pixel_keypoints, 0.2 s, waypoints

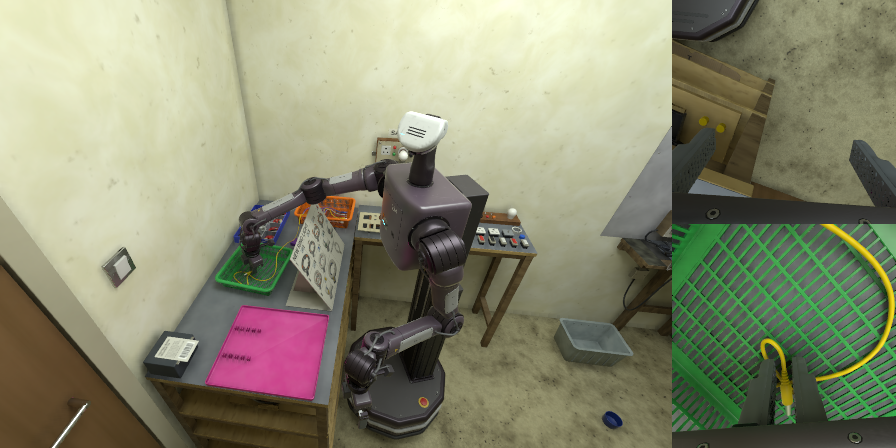R -375 206 1392, -15 70 70, 60 63 -50, 13. L 63 537 921, 0 81 59, 19 58 -79, 110. Base. Camera 1818, 0 -81 -59

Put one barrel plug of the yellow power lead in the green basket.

R416540498414560501420571496 L522735500525801500515733500 B500500499
